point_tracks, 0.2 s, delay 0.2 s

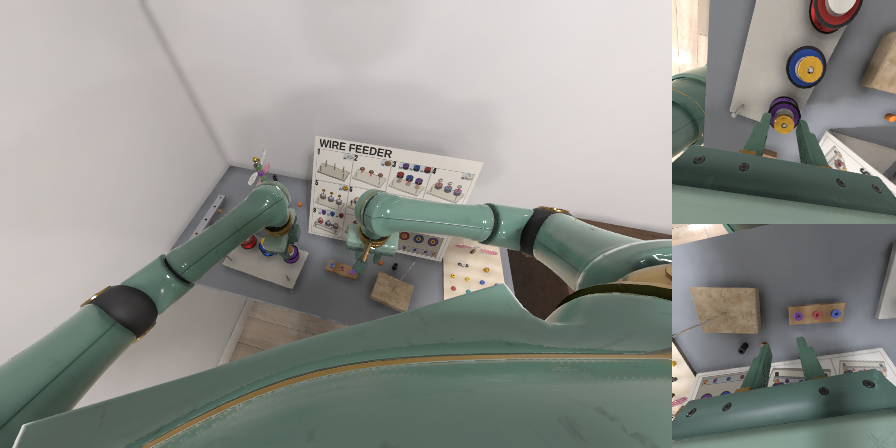R 82 88 594, 0 53 85, -98 -15 10, 36. L -134 67 627, 0 53 85, 16 -84 52, 36. Base. Head -15 58. Camera 641, 0 -53 -85
0: (372.1, 234.2, 0.492)
1: (376.4, 257.9, 0.591)
2: (355.5, 254.4, 0.596)
10: (277.9, 224.7, 0.525)
11: (289.9, 238.3, 0.641)
12: (284.4, 256.3, 0.612)
base: (0.000, 0.000, 0.000)
head: (-0.262, 1.012)

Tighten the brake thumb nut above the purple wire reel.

0: (372.0, 234.2, 0.492)
1: (376.2, 257.9, 0.591)
2: (355.5, 254.5, 0.596)
10: (277.9, 224.6, 0.525)
11: (281.8, 240.0, 0.638)
12: (292.6, 254.3, 0.615)
head: (-0.261, 1.012)
